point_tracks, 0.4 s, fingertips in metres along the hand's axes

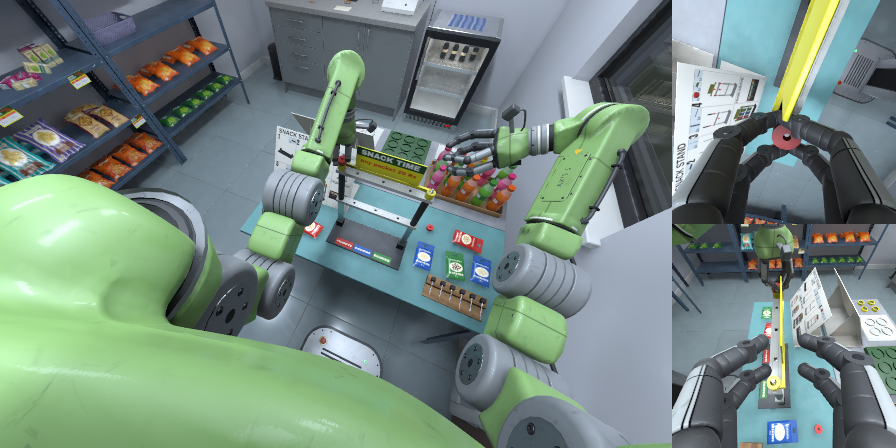R 297 -172 572, -74 0 67, 41 -78 46, 30, tips 19 -23 146, 18 23 147, -18 23 147, -18 -23 147. L 20 -206 717, 0 51 86, -9 85 -51, 0, tips 21 -1 141, 18 -7 146, -18 -1 143, -18 11 145. Base. Camera 924, 0 -51 -86
0: (511.1, 144.5, 0.492)
1: (449.7, 162.0, 0.560)
2: (453.1, 149.3, 0.584)
3 thumb: (0.019, -0.023, 0.146)
4 index: (0.018, 0.023, 0.147)
5 middle: (-0.018, 0.023, 0.147)
6 ring: (-0.018, -0.023, 0.147)
10: (342.4, 125.3, 0.614)
11: (340.9, 160.8, 0.712)
12: (341.4, 156.3, 0.722)
13 thumb: (0.021, -0.001, 0.141)
14 index: (0.018, -0.007, 0.146)
15 middle: (-0.018, -0.001, 0.143)
16 ring: (-0.018, 0.011, 0.145)
base: (0.000, 0.000, 0.000)

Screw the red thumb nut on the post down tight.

0: (511.1, 144.6, 0.491)
1: (449.7, 162.1, 0.560)
2: (453.1, 149.3, 0.583)
4 index: (0.018, 0.023, 0.146)
6 ring: (-0.018, -0.023, 0.146)
10: (342.6, 124.4, 0.613)
11: (341.0, 160.2, 0.710)
12: (341.7, 155.8, 0.721)
13 thumb: (0.018, -0.008, 0.137)
14 index: (0.018, 0.022, 0.128)
15 middle: (-0.018, 0.019, 0.129)
16 ring: (-0.018, -0.018, 0.128)
